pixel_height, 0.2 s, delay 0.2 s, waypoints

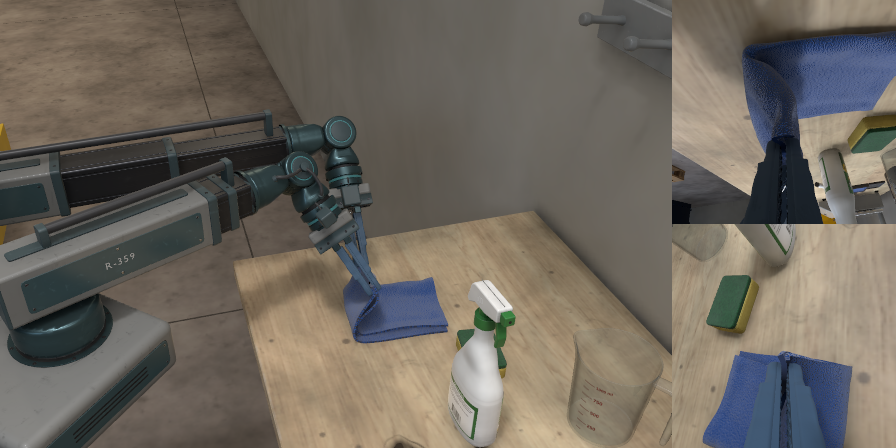R 56 776 963, 56 74 -38, -83 49 -27, 4. L 39 777 1041, 18 74 -65, 98 -6 21, 3. Camera 880, 0 56 83, 100 1 0

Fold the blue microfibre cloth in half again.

R412290084512498510496 L399264083514501506498
